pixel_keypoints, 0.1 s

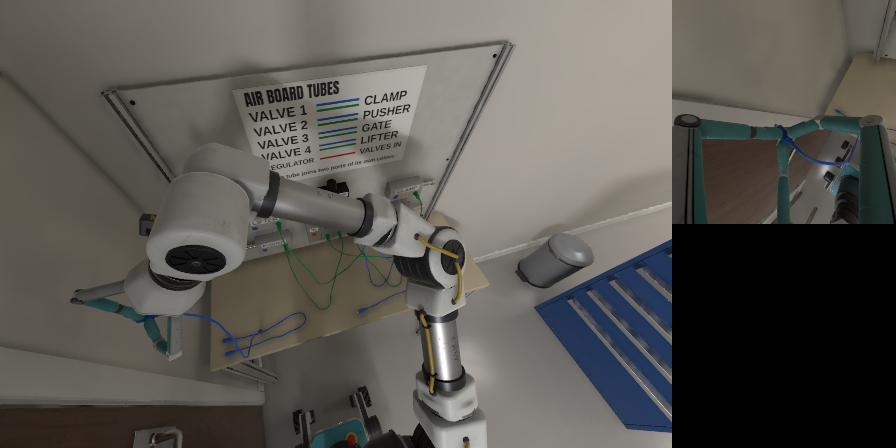R -312 158 396, -64 53 56, 75 29 59, 9, tips 0 -9 167, 11 5 167, -11 5 167. Base. Head -16 53. Camera 865, 0 -59 -80

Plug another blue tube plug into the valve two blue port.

R321563510293603514308606501t500500500i487498493m513498493 B500500500 E500500
